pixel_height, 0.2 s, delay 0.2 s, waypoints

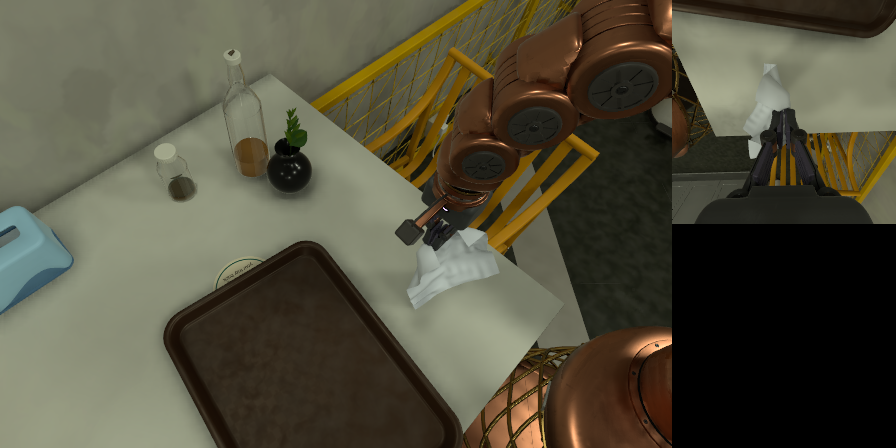R 171 569 322, -1 100 0, -70 -1 71, 2. Camera 718, 3 86 52, 100 -4 0

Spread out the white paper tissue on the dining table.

R441243108499486499503
